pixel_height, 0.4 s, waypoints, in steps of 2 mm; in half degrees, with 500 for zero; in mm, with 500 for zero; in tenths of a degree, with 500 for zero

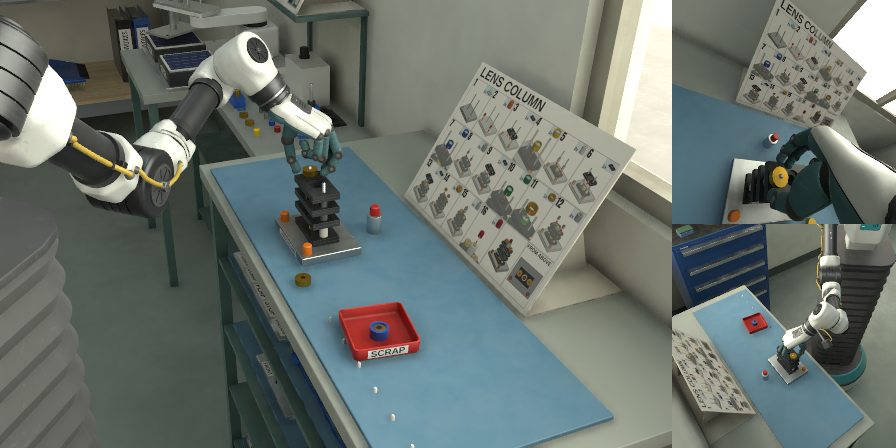R -38 584 1187, 1 100 0, 100 -1 -6, 34, tips 15 22 124, 24 71 125, 6 71 126, -10 40 65, -22 40 58. Base. Camera 1593, 1 51 86, 100 -1 0

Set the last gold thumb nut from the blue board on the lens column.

R308156520500490500501t500500500i500500500m500500500r500500501l501499502 B500500500
